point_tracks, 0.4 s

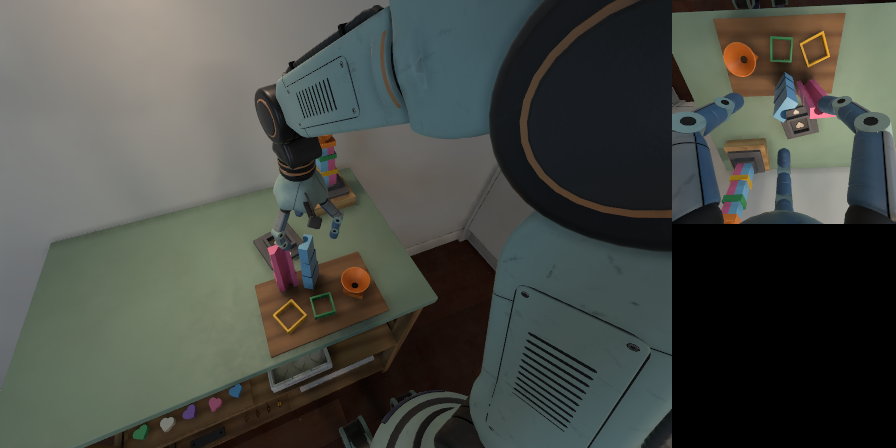R -63 10 565, -1 65 76, -98 -14 11, 91, tips 0 -58 147, 44 25 147, -44 25 147. Base. Camera 667, 0 -65 -76
0: (298.8, 183.0, 0.474)
1: (330.9, 231.6, 0.559)
2: (278.3, 223.9, 0.571)
3: (0.000, -0.058, 0.147)
4: (0.044, 0.025, 0.147)
5: (-0.044, 0.025, 0.147)
base: (0.000, 0.000, 0.000)

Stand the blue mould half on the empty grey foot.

0: (303.9, 191.2, 0.491)
1: (329.8, 237.1, 0.576)
2: (287.9, 228.7, 0.590)
3: (0.000, -0.045, 0.147)
4: (0.038, 0.021, 0.147)
5: (-0.038, 0.021, 0.147)
